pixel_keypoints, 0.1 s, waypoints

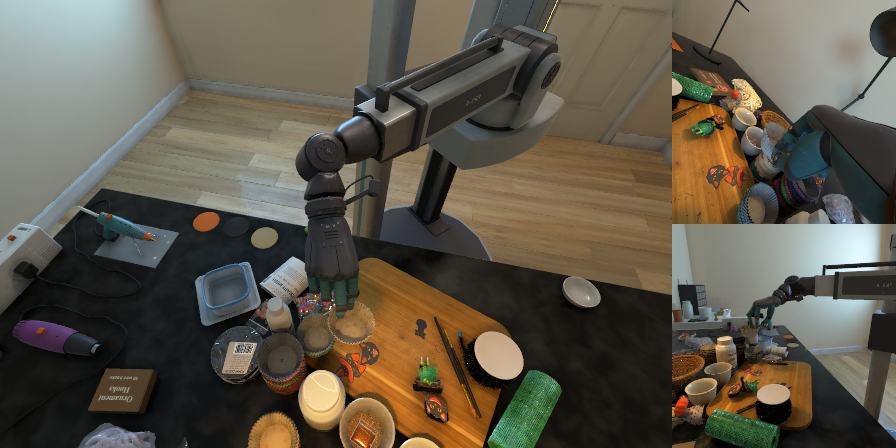R 14 122 532, 5 86 50, 13 49 -86, 5, tips 20 44 121, 22 57 121, 4 72 123, -9 31 78, -18 32 70. Camera 671, 0 -63 -77

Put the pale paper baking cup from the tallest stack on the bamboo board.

R519522548522603540527615550t501502499i500498499m500499500r500500500l500501500
